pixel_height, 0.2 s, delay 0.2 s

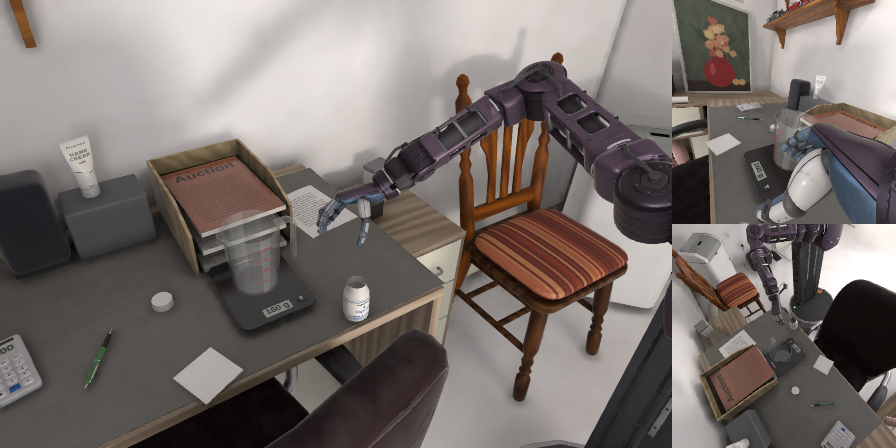R 10 575 766, -29 81 -50, -94 -14 32, 66, tips 12 0 104, 18 79 105, 4 79 105, -11 79 102, -23 79 90. Camera 752, 0 58 81, 100 0 0

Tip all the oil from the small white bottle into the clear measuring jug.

R363252126458500501514t500491500i500509499m500510500r500510500l500508496
